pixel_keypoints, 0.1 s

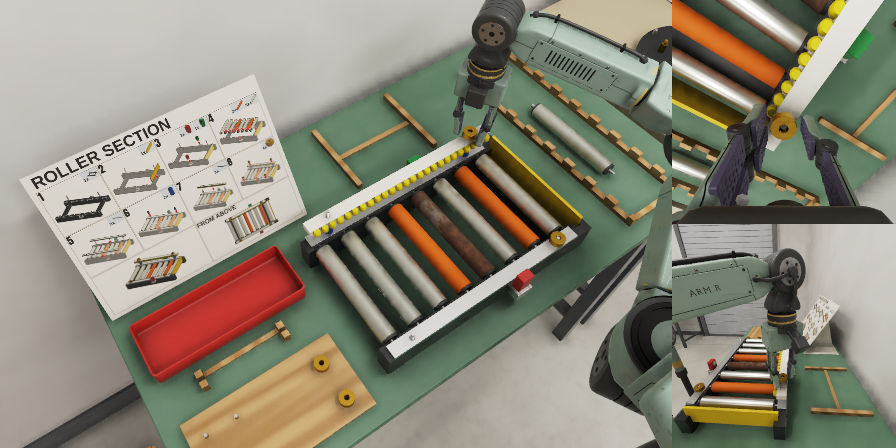R 259 -183 1096, 2 55 84, -91 -34 24, 36. Base. Camera 1815, -2 -55 -84

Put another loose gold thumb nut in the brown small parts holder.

R645286499643368494623344504 B500500500
